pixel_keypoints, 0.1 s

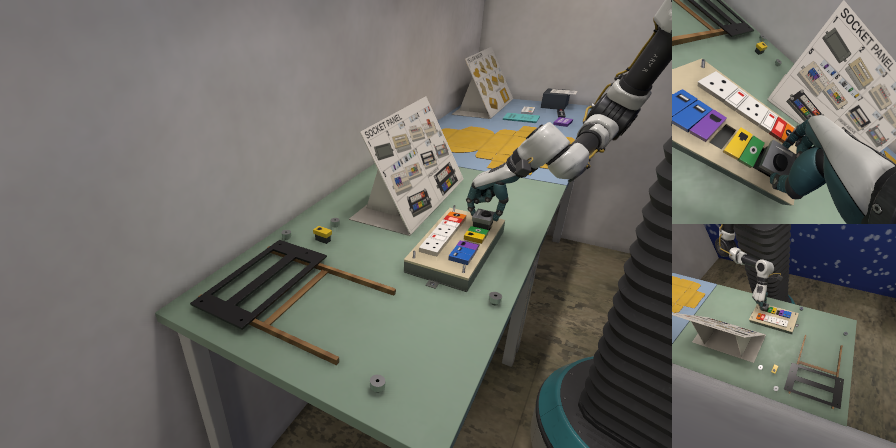R 371 -26 1092, 4 88 48, -84 -24 49, 24, tips 13 20 124, 14 73 125, 7 45 63, -10 43 56, -22 41 51. Base. Camera 599, -4 -87 -48

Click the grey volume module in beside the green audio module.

R651417501651487503639483496t502529492i505470491m500500500r500500500l501500501 B500500500
